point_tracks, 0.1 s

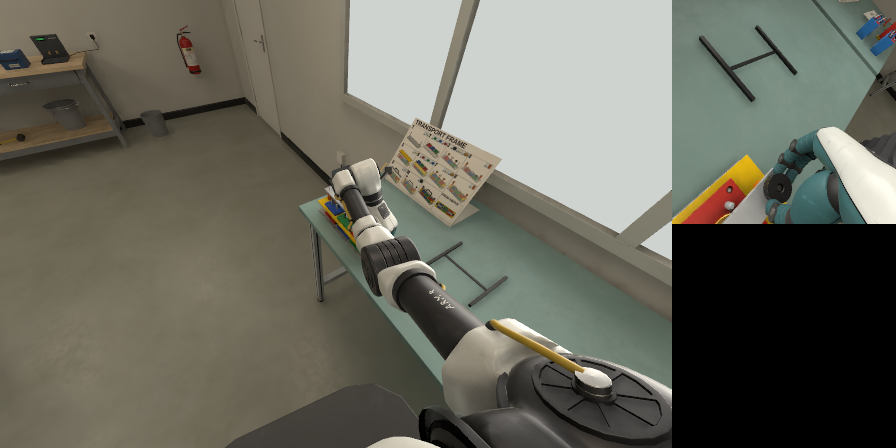R 138 34 826, -15 59 80, 73 61 -32, 24, tips 15 26 124, 24 65 125, 6 64 125, -10 43 56, -22 42 51. Base. Head -22 45. Camera 1558, 0 -70 -71
0: (389.0, 210.3, 0.731)
1: (372.2, 229.3, 0.833)
2: (382.6, 237.6, 0.819)
3: (0.015, 0.026, 0.124)
4: (0.024, 0.065, 0.125)
5: (0.006, 0.064, 0.125)
6: (-0.010, 0.043, 0.056)
7: (-0.022, 0.042, 0.051)
base: (0.000, 0.000, 0.000)
head: (-0.383, 0.786)

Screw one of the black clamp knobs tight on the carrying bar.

0: (388.4, 210.7, 0.730)
1: (373.8, 230.8, 0.831)
2: (380.4, 236.7, 0.821)
3: (0.017, 0.048, 0.117)
4: (0.023, 0.056, 0.122)
5: (0.006, 0.054, 0.121)
6: (-0.011, 0.042, 0.056)
7: (-0.021, 0.041, 0.052)
